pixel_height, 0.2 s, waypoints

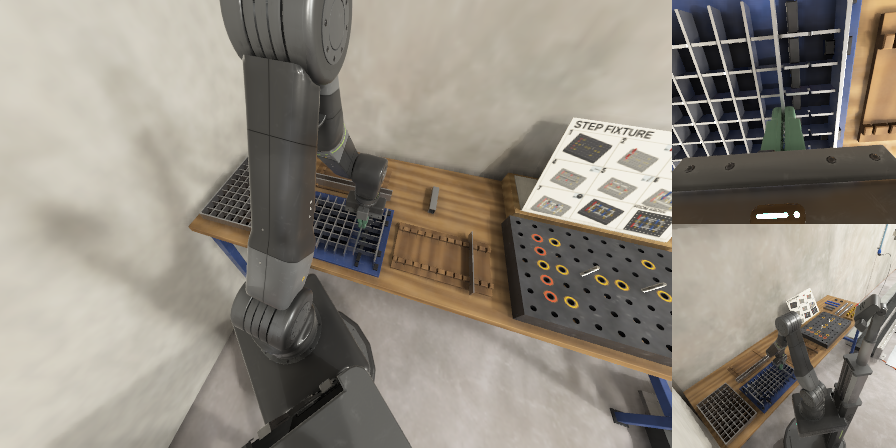R 87 603 434, 0 100 0, 95 0 -31, 2. Base. Head -32 54. Camera 659, 0 81 58, 100 0 0

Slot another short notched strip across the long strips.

R361223054500500500498 B500500500
